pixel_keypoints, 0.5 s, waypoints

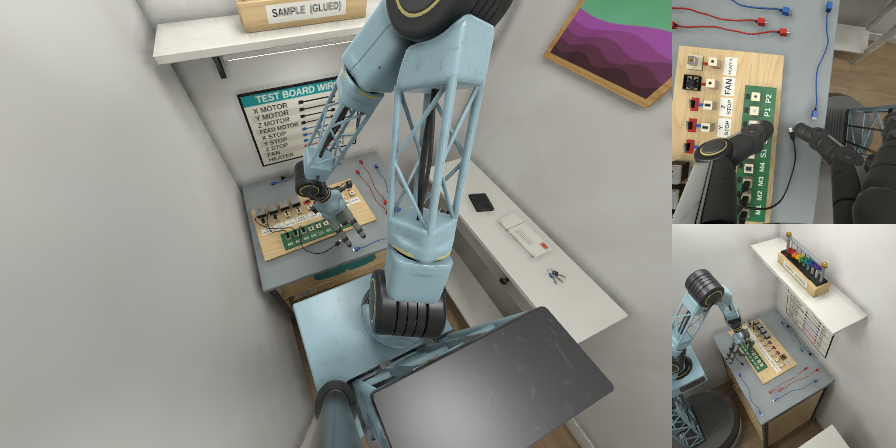R 22 -34 883, 36 34 87, 43 76 -48, 27, tips 0 -26 176, 30 125 157, 0 24 178, -30 125 157. Base. Camera 901, 0 -54 -84

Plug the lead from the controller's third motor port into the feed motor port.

R480518554494514541499522551t500501500i500501500m500499500r500500500 B500500500
